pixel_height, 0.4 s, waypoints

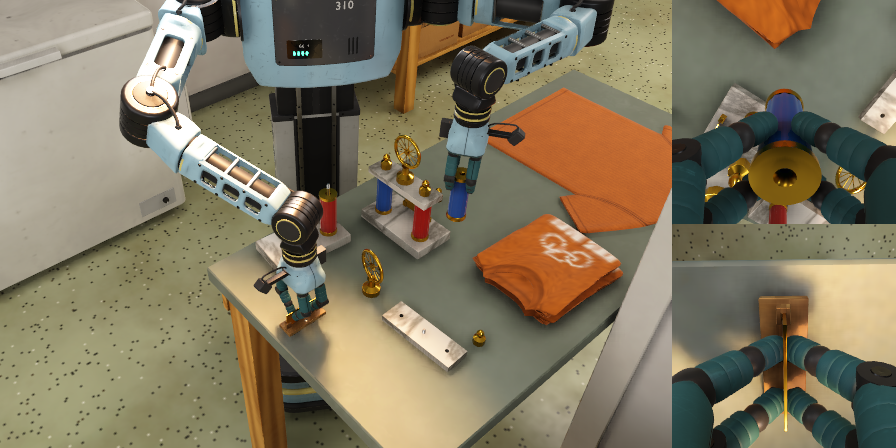R -61 950 817, 0 100 -1, -64 1 77, 0, tips 19 -5 130, 19 7 130, -19 7 130, -19 -5 131. L 226 765 957, 0 100 0, -28 0 -96, 7, tips 19 12 130, 19 -11 130, -19 -12 130, -19 12 130. Base. Camera 985, 0 67 74, 100 0 0

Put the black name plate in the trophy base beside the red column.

R301298060t500516491i500475484m500474484r500526483 L460180220500500500493t499489496i503521488m503521489r503478488 B500500500
